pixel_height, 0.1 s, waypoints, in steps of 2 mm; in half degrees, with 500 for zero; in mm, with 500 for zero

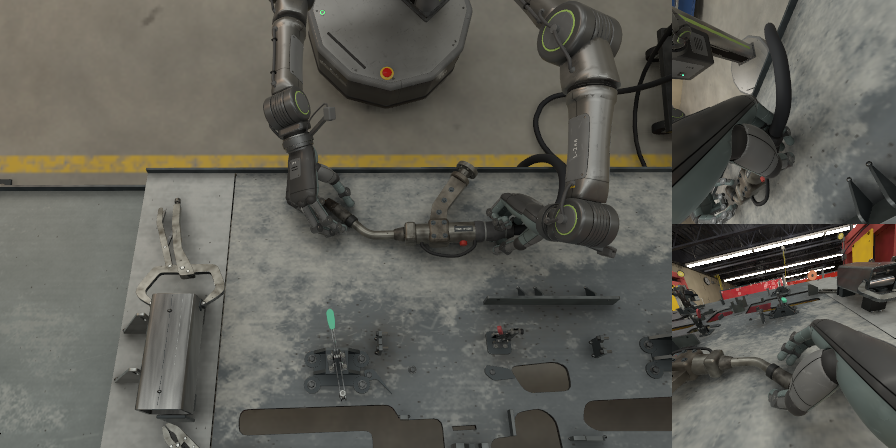R 15 1107 170, 65 56 -51, -35 -38 -86, 52, tips 17 20 147, 28 89 149, 7 90 149, -12 48 74, -26 47 68. L 332 1078 107, -43 78 -45, -11 -54 -84, 9, tips 18 -42 148, 29 -69 149, 7 -70 149, -12 -48 79, -25 -47 71. Camera 2027, 0 99 13, 100 0 0

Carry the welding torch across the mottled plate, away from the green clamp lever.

R342213460500500501497t500502500i500500500m500499500r500500504l501500502 L498242475500500499491t500500500i497509497m500500500r500501501l500500500
